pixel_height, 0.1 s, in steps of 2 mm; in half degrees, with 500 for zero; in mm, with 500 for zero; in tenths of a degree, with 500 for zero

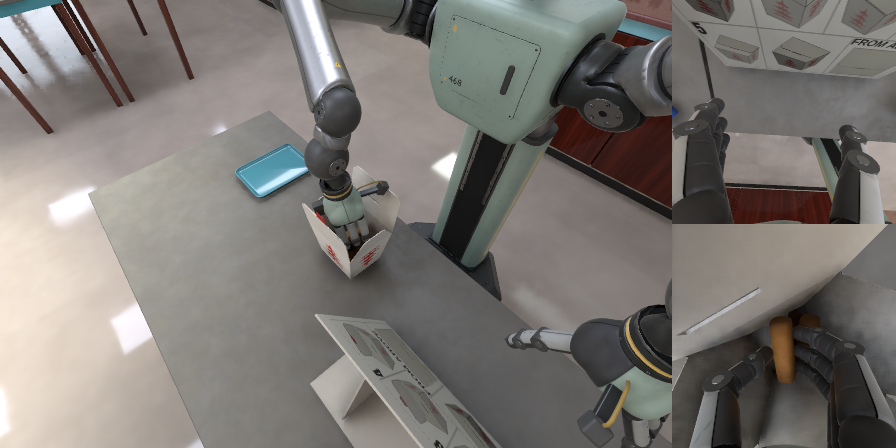R 12 614 455, 19 98 4, 26 -1 -96, 23, tips 0 -22 145, 23 18 146, 0 19 146, -23 19 146. L 269 462 98, 0 100 0, -62 0 78, 126, tips 0 76 145, 23 -74 147, 0 -74 147, -23 -74 147. Base. Camera 1531, -3 79 62, 100 4 0

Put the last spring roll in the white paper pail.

R351231459500500500501t500499500i500501500m500501500r500501500 L570386534 B500500500
